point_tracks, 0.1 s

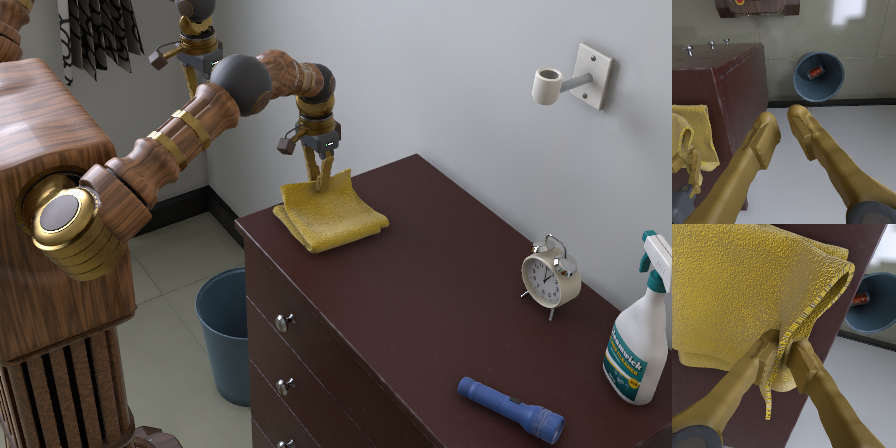R -34 -79 1751, 2 84 55, -54 -45 71, 6. L -255 -230 1735, -3 79 61, -73 -44 53, 10. Camera 1943, 3 -79 -62
0: (315.5, 126.4, 1.686)
1: (321.2, 184.8, 1.742)
2: (314.0, 179.2, 1.761)
10: (197.7, 46.0, 1.662)
11: (196.6, 100.3, 1.743)
12: (206.6, 105.9, 1.727)

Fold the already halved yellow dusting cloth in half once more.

0: (318.2, 121.5, 1.672)
1: (324.1, 180.9, 1.727)
2: (317.1, 175.6, 1.745)
10: (197.6, 46.2, 1.661)
11: (196.5, 100.4, 1.743)
12: (206.7, 106.1, 1.727)
